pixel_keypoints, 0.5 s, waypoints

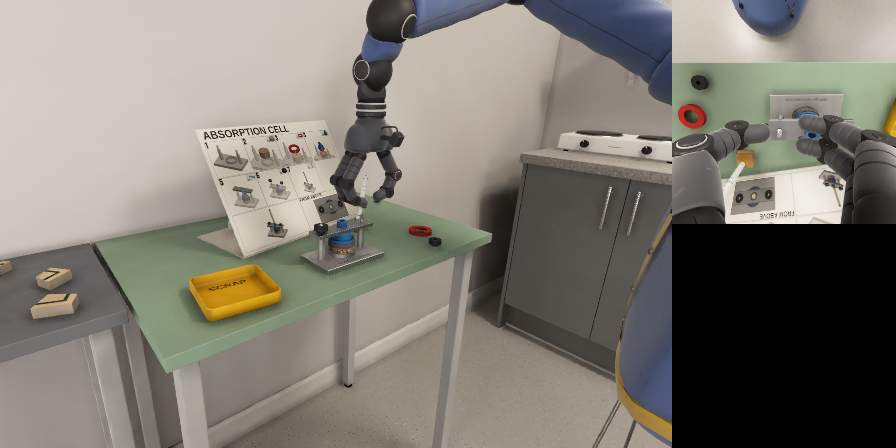R 68 -46 848, -1 94 33, -82 18 -54, 31, tips 0 -28 159, 15 26 160, -15 26 160. Base. Camera 359, 1 -94 -33

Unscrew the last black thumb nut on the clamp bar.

R488401458501490436473486485t500500500i500500500m500500500 B500500500
